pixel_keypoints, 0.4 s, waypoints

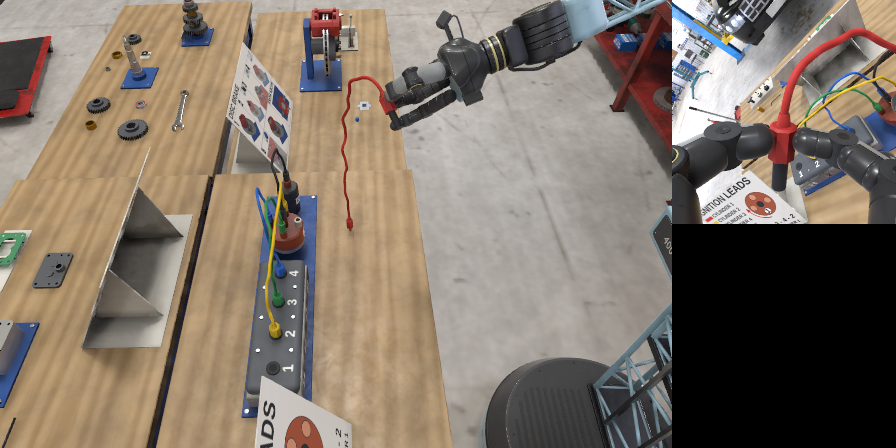R 95 -225 888, -91 35 21, 22 -3 98, 14, tips 0 -20 159, 30 95 176, 0 17 160, -30 94 176. Camera 1928, -3 -64 -77

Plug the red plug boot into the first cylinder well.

R604356502536376511537375496t500514491i500500500m500477485r500500500
